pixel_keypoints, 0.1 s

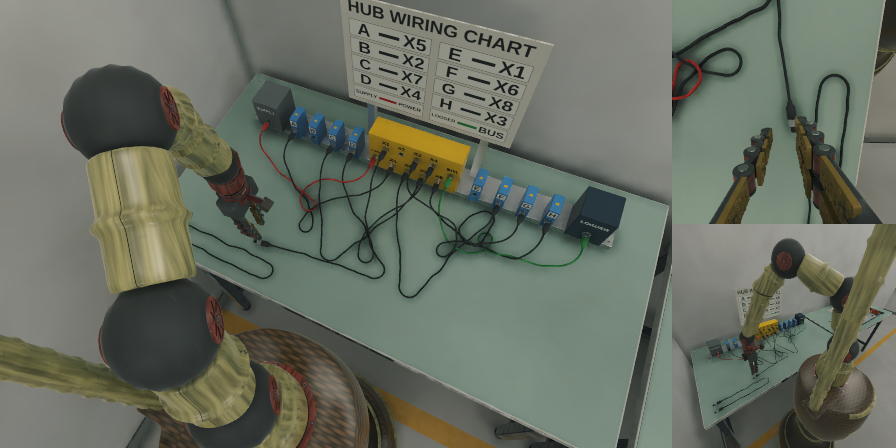R -205 6 1133, 10 45 89, -39 84 -38, 28. Base. Camera 1923, -9 -45 -89

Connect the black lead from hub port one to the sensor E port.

R399475503415497503409521502 B500500500
